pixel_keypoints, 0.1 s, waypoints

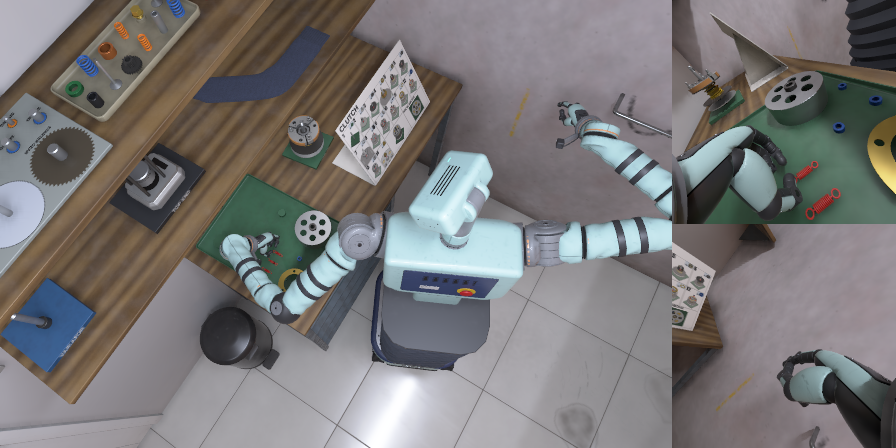R 661 -294 1321, 9 9 99, 1 -100 9, 0, tips 28 65 80, 24 92 102, 4 34 54. L -219 91 1618, 27 51 82, -51 80 -33, 6, tips 14 -26 90, 15 -52 91, 5 -37 63. Base. Camera 2351, -8 -35 -93

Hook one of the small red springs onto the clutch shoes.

R744326500726352500726342500t500500500i500500500m500500500 L426515515436546513442533515t500500500i500500500m500500500 B500500500
